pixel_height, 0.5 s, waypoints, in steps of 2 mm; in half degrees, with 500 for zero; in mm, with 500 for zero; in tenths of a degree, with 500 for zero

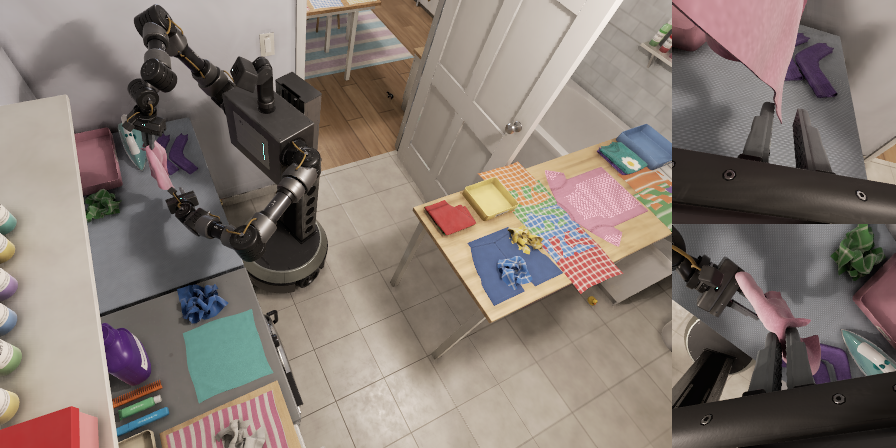R -573 1026 993, -18 98 -11, -98 -16 15, 7. L -539 1290 994, -47 34 81, 87 0 50, 20. Base. Camera 2238, 8 83 56, 100 -9 0

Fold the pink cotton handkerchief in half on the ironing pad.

R148144606500500500499 L177191474500500500487 B500500500
